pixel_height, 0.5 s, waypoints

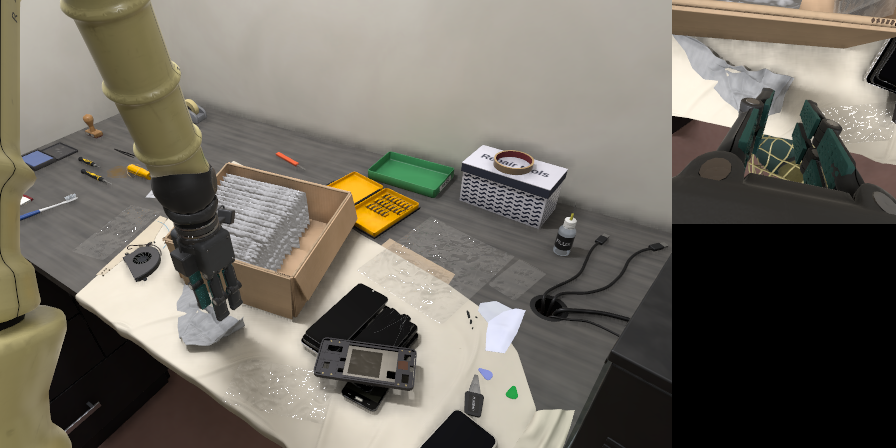R -230 562 551, 0 100 0, 80 0 -61, 34. Camera 667, -3 60 80, 100 5 0

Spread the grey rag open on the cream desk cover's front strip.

R232326021499511499496
